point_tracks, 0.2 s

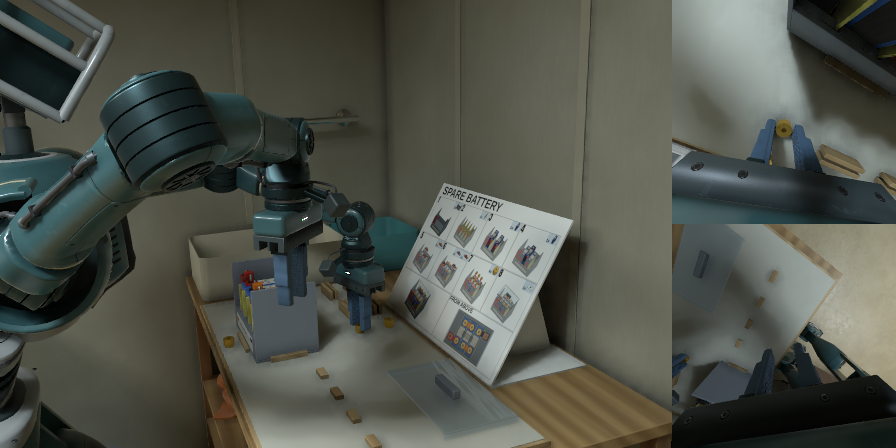R -60 94 859, 3 97 23, -43 22 -88, 28. L 48 193 1231, 5 97 23, -56 -17 81, 25. Base. Camera 1289, -5 -97 -23
0: (287.5, 206.4, 0.831)
1: (299.7, 285.6, 0.880)
2: (282.7, 296.7, 0.838)
10: (356.8, 262.6, 1.203)
11: (352.7, 316.9, 1.249)
12: (366.0, 323.7, 1.213)
base: (0.000, 0.000, 0.000)

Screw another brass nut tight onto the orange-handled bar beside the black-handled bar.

10: (356.8, 262.4, 1.203)
11: (356.2, 318.6, 1.239)
12: (362.2, 321.5, 1.223)
